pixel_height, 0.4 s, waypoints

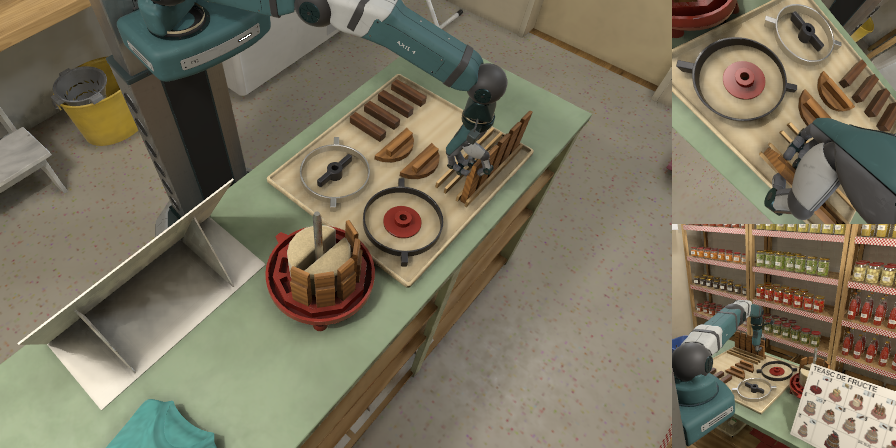R 312 900 739, 50 77 -39, -60 63 50, 13, tips 17 27 106, 17 66 108, 6 43 74. Base. Camera 992, 0 83 56, 100 0 0

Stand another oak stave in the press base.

R472178093500500499487t501505498i501494498m500500494 B500500500
